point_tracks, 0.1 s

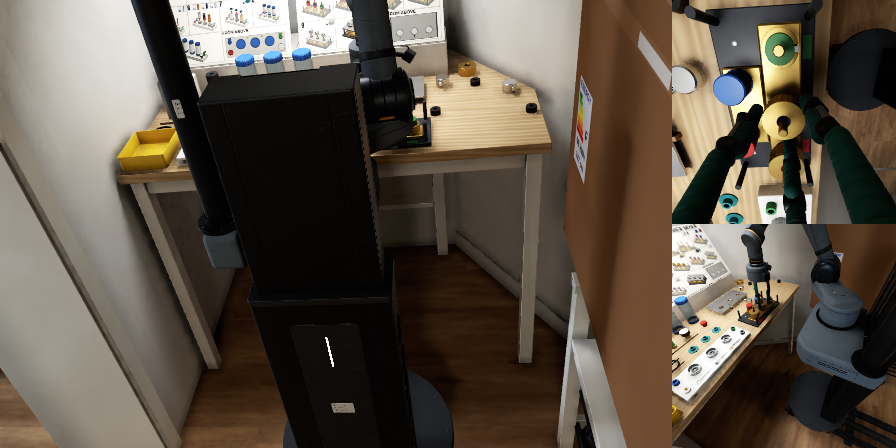R 107 -261 1555, 15 78 60, 55 44 -71, 52. Base. Camera 1632, -15 -78 -60
0: (372.7, 72.8, 1.483)
1: (369.6, 113.2, 1.581)
2: (387.0, 122.6, 1.529)
base: (0.000, 0.000, 0.000)

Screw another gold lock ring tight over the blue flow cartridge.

0: (372.5, 72.9, 1.483)
1: (370.5, 113.8, 1.578)
2: (385.7, 122.1, 1.532)
